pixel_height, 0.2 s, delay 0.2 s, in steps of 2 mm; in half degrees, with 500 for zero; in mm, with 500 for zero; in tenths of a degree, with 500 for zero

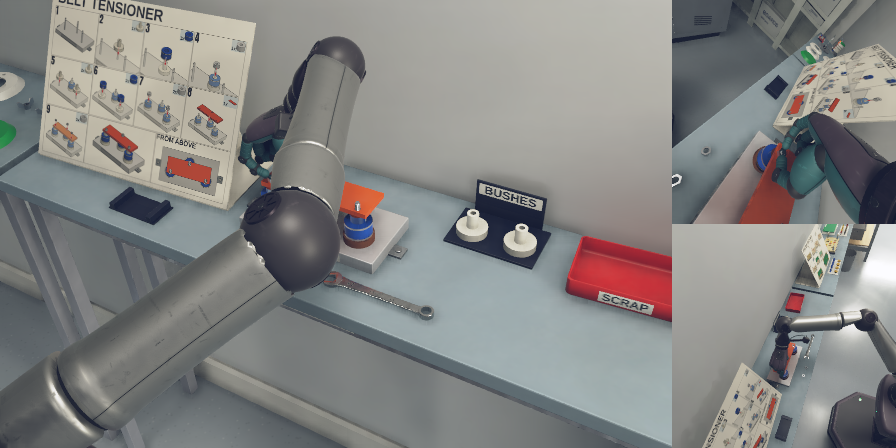R -135 681 931, 0 100 0, -90 0 43, 4, tips 19 33 106, 19 59 108, 6 45 63, -10 43 56, -22 42 51. Base. Camera 1641, -4 64 77, 100 6 0

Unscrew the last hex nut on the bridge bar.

R274178481500596500506t499496500i499506500m500498506r500498504l501498504 B500500500
